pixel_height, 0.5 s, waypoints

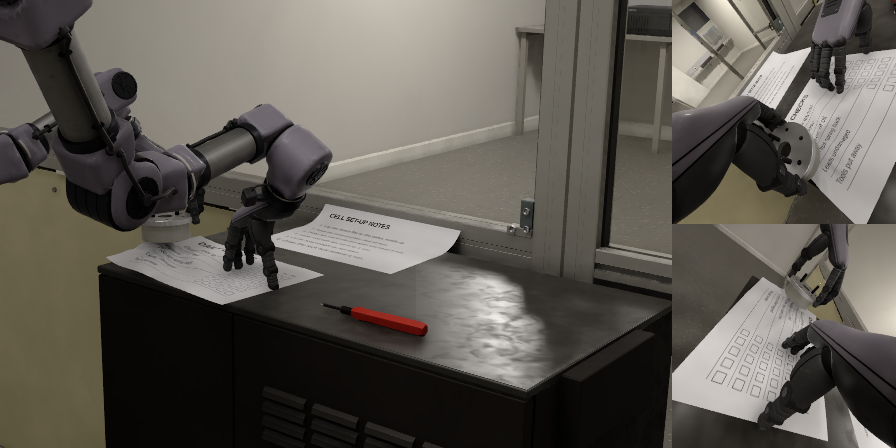R -121 502 1645, -1 100 2, -59 -2 80, 96, tips 15 -10 124, 26 104 125, 5 104 125, -16 104 122, -39 100 104. L -277 453 1791, 0 100 0, -96 0 -28, 82, tips 15 0 125, 25 -97 127, 5 -98 125, -15 -94 122, -38 -93 108. Base. Camera 515, 0 25 97, 100 -1 0

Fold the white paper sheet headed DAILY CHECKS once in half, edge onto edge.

R268281011500492500500t501503500i500500500m500500500r500501500l500500500 L163214064500500500485t503467498i499517502m500515499r500501500l500500500 B500500500
